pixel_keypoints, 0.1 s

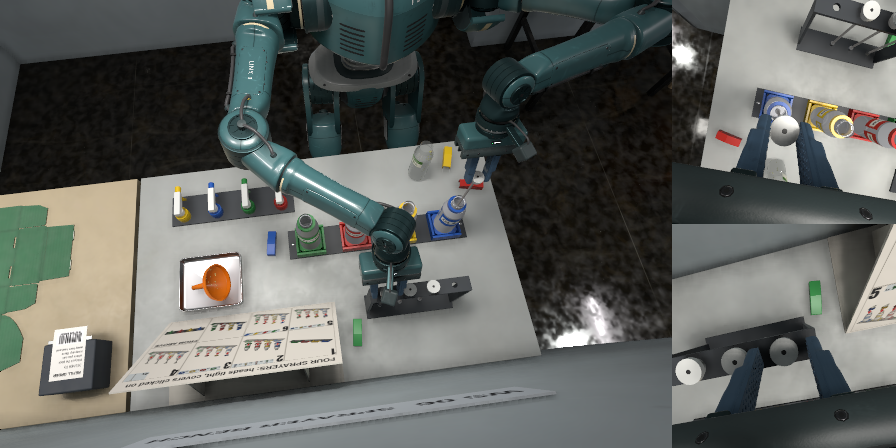R 106 138 818, 5 61 79, -99 12 -3, 43. L 285 -98 793, 5 61 79, -99 12 -3, 25. Base. Camera 1021, -1 -34 -94

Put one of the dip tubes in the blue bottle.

R553552504563595503536600504 L650367533625436529644433529 B500500500
